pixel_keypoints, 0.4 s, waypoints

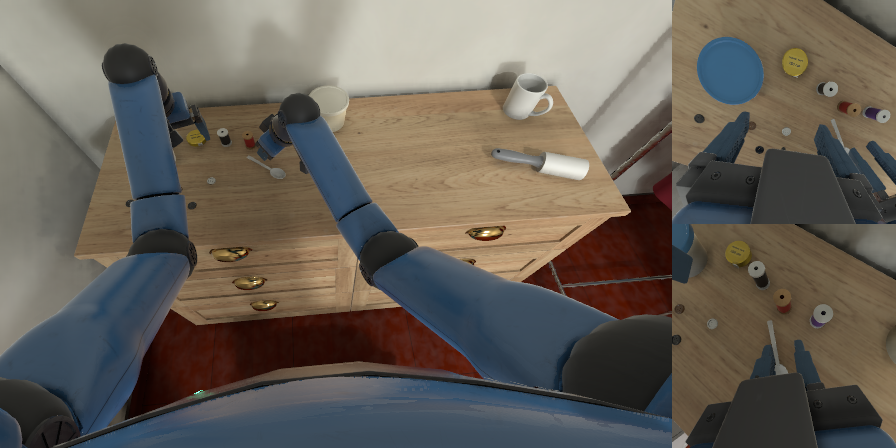R -165 -183 840, -43 10 90, 62 -69 37, 30. L -349 -193 779, -5 28 96, 94 -31 14, 94. Camera 700, 0 -49 -87

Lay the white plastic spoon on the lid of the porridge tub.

R442376511420410507434390508 L323324500
